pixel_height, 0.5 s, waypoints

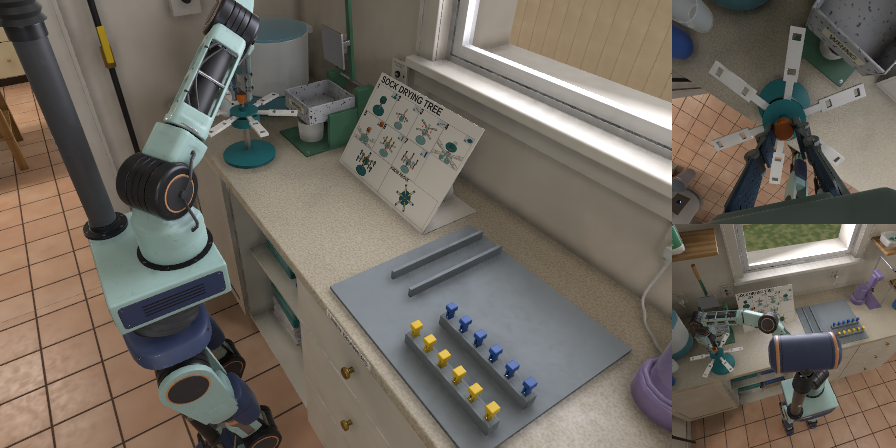R -285 577 1333, 0 100 0, 99 0 -13, 31. Base. Camera 793, 0 63 78, 100 0 0

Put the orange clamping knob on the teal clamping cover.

R241094209500500500469 B500500500
